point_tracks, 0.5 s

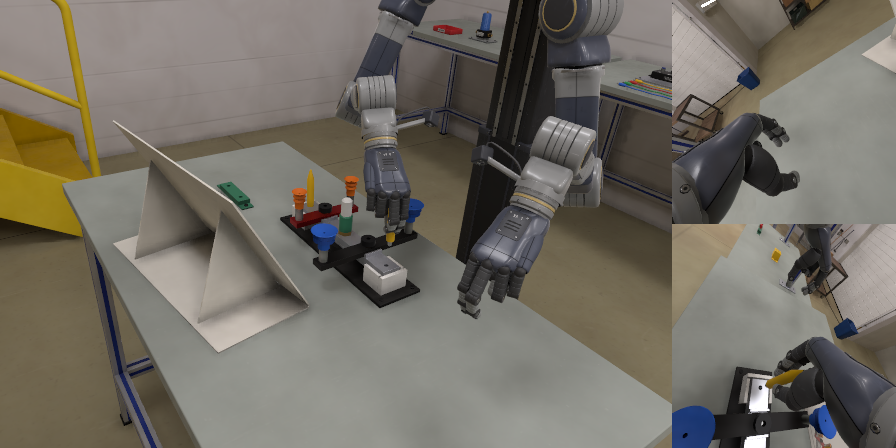R 100 1 1004, -4 86 50, 20 50 -84, 6, tips 16 33 124, 24 56 126, 7 53 125, -10 42 56, -22 41 51. L 211 105 784, -5 87 50, 68 -34 65, 47, tips 15 -16 124, 23 -78 125, 7 -78 125, -10 -40 66, -22 -39 60. Base. Camera 635, 5 -87 -50
0: (396.3, 163.2, 0.943)
1: (387.8, 219.7, 1.015)
2: (391.9, 227.0, 0.992)
3: (0.016, 0.033, 0.124)
4: (0.024, 0.056, 0.126)
5: (0.007, 0.053, 0.125)
6: (-0.010, 0.042, 0.056)
7: (-0.022, 0.041, 0.051)
10: (498.7, 224.1, 0.724)
11: (493.7, 286.9, 0.806)
12: (470.1, 306.8, 0.762)
13: (0.015, -0.016, 0.124)
14: (0.023, -0.078, 0.125)
15: (0.007, -0.078, 0.125)
16: (-0.010, -0.040, 0.066)
17: (-0.022, -0.039, 0.060)
base: (0.000, 0.000, 0.000)

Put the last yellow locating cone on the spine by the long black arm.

0: (394.9, 173.5, 0.952)
1: (387.1, 229.9, 1.020)
2: (390.2, 235.5, 1.003)
3: (0.016, 0.048, 0.119)
4: (0.022, 0.048, 0.122)
5: (0.006, 0.045, 0.122)
6: (-0.010, 0.043, 0.056)
7: (-0.022, 0.042, 0.051)
10: (498.5, 223.7, 0.725)
11: (493.6, 286.4, 0.806)
12: (469.9, 306.4, 0.763)
17: (-0.021, -0.039, 0.059)
